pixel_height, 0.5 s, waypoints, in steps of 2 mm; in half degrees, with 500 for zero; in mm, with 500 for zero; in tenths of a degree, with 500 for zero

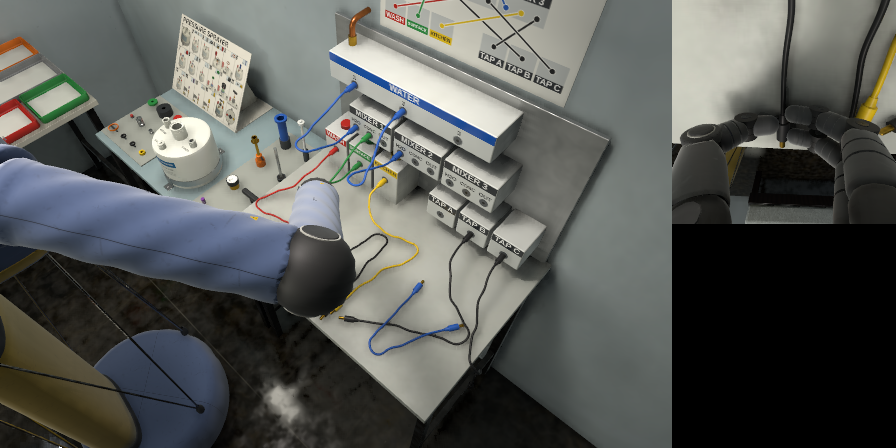R -146 1156 644, -9 99 -9, 72 0 -70, 8, tips 0 -18 158, 15 10 160, -15 15 160. Base. Camera 1961, -5 80 60, 100 6 0

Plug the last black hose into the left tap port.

R307288407500500500492t500508495i500493497m500493496 B500500500
